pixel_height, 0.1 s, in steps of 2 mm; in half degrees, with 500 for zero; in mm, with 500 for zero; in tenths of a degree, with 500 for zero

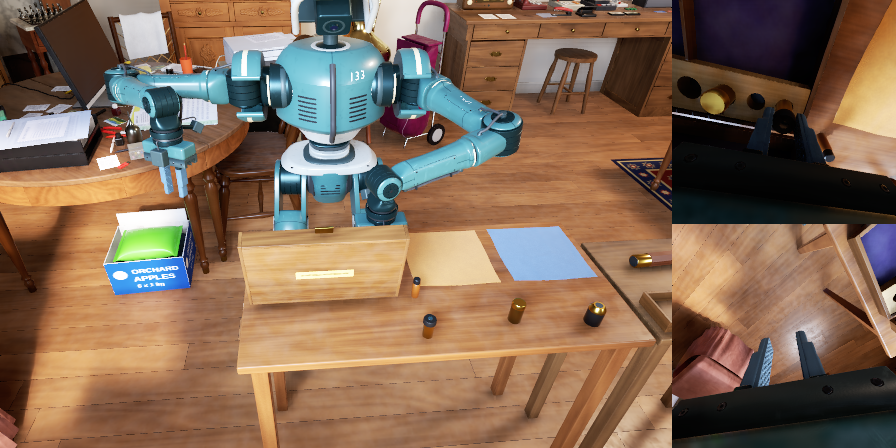R -376 578 930, -3 100 -8, 93 0 -36, 30. L 100 699 819, 0 100 0, 100 0 8, 26. Base. Camera 1529, 0 59 81, 100 0 0

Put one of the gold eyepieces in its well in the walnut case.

R175189476 L377261412500500500490 B500500500
